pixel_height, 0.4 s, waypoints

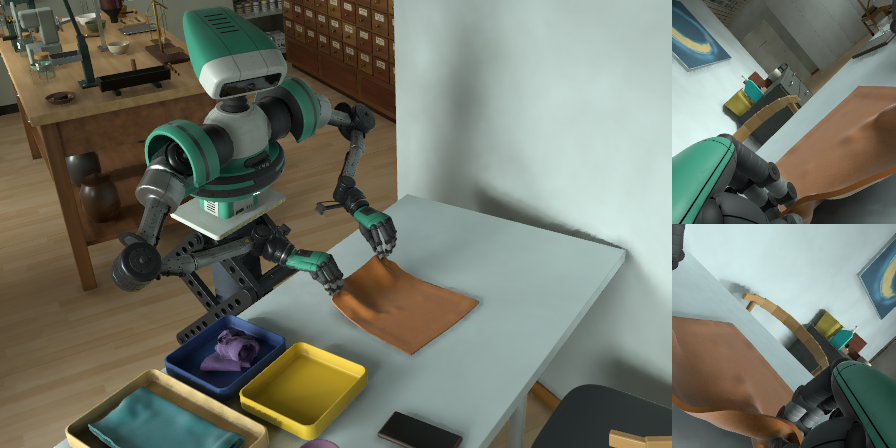R -63 1009 1546, 44 88 -18, 85 -47 -23, 0, tips 15 45 122, 19 57 126, 4 56 125, -12 51 121, -28 52 110. L 65 1011 1706, 29 88 -38, -46 48 74, 0, tips 17 -44 123, 23 -56 126, 3 -53 125, -12 -48 122, -28 -50 109. Base. Camera 1075, -3 47 88, 100 6 0

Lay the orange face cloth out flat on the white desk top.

R332287064500500499500t503520490i500483493m501493496r500501500l500501500 L380253063500500500500t501478489i497516493m501506497r500499500l500499500 B500500500
